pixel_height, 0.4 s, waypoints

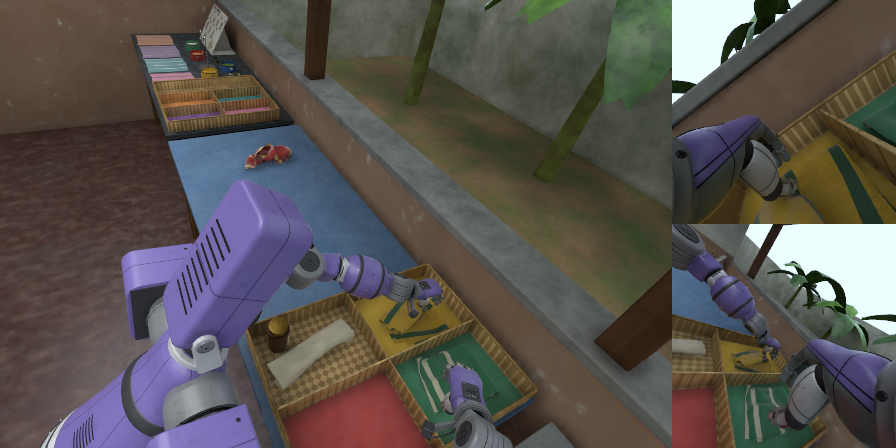R 333 783 366, 8 95 30, 25 -31 92, 40, tips 15 20 124, 21 74 125, 4 75 125, -13 75 121. L 422 968 739, 31 94 15, -84 34 -41, 26, tips 15 -26 125, 21 -67 125, 4 -67 125, -13 -68 122. Base. Camera 1025, 7 66 75, 99 -11 0

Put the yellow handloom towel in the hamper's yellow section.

R446390242500500500501t500500500i500499500r500499500 L429299083497502504501t500500500i500500500m500500500r500500500 B500500500
